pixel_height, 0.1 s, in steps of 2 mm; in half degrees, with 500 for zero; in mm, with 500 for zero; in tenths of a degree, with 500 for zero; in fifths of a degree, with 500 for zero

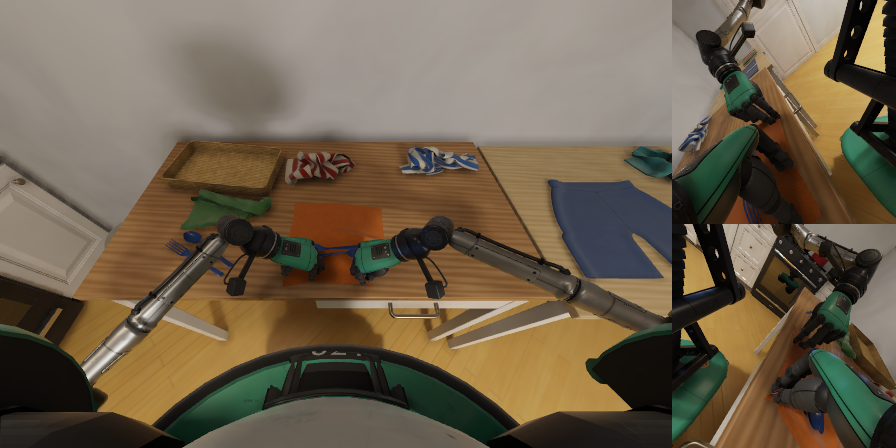R 73 539 215, -6 100 0, -100 -6 0, 0, tips 16 42 126, 25 51 126, 8 53 127, -10 43 56, -22 42 51. L -72 532 217, 6 100 0, -100 6 0, 52, tips 5 11 122, 21 -56 127, 4 -57 125, -10 -43 56, -22 -42 51. Base. Head 0 52. Camera 1376, 0 82 58, 100 0 0

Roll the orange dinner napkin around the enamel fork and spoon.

R364278418500500500500t501522492i496488495m497487494r500500500l500500500 L306275422500500500501t500500500i500496501m500500500r500500500l500500500 E500500
